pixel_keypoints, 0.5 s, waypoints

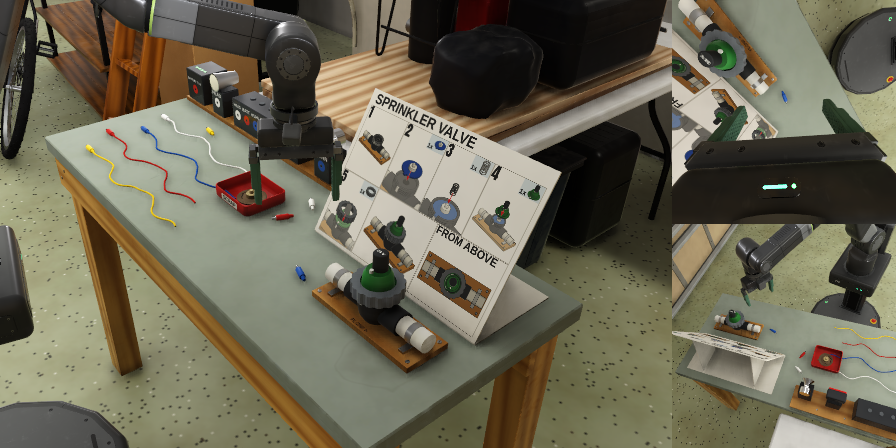R -61 -48 1091, 0 84 55, -99 5 -9, 110. Camera 770, 0 -84 -55

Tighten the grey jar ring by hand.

done
